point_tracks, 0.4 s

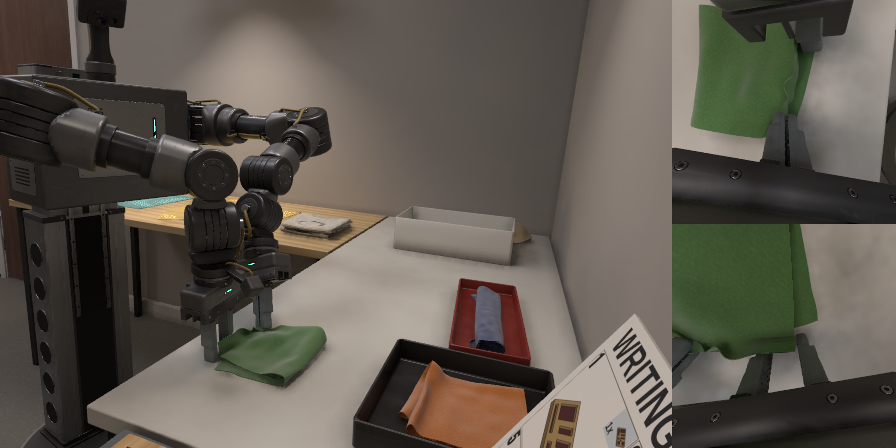R -193 204 732, -2 96 27, -38 24 -89, 29. L -133 181 818, 8 97 -24, -81 21 55, 2. Base. Camera 1161, 5 -97 -22
0: (213.9, 279.4, 0.700)
1: (226.3, 340.2, 0.754)
2: (208.0, 354.8, 0.710)
10: (259.8, 257.1, 0.848)
11: (258.4, 322.1, 0.824)
12: (267.0, 321.0, 0.812)
base: (0.000, 0.000, 0.000)

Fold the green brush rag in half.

0: (214.8, 281.0, 0.702)
1: (225.9, 342.3, 0.753)
2: (210.5, 354.8, 0.716)
10: (260.3, 259.5, 0.849)
11: (259.3, 324.4, 0.826)
12: (267.2, 323.5, 0.814)
